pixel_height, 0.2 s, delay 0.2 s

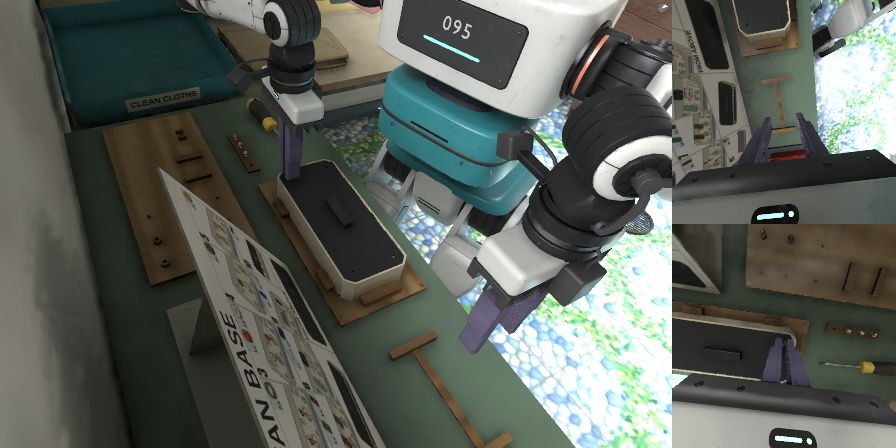R -34 517 591, 0 100 0, -47 0 88, 8. L 212 429 243, 0 100 0, 88 0 47, 45. Base. Camera 583, 7 74 67, 100 -9 0

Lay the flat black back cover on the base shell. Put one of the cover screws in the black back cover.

R289169064500500500492
